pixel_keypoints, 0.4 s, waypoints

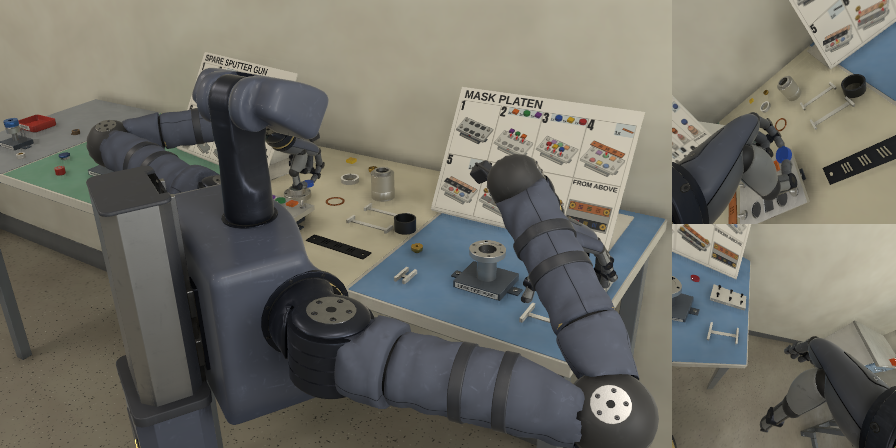R 331 89 1082, 5 89 45, 91 -23 35, 96, tips 15 -12 123, 21 106 124, 4 106 125, -13 107 122, -28 104 102. L -62 -85 1651, 6 89 46, -55 41 -73, 11, tips 18 -28 107, 18 -64 108, 6 -44 64, -10 -43 57, -22 -41 52. Base. Camera 785, -5 -89 -45

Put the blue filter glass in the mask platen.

R729480500 L436394518438468520444464515t499496498i501506497m500500501r500501501l500500500 B500500500
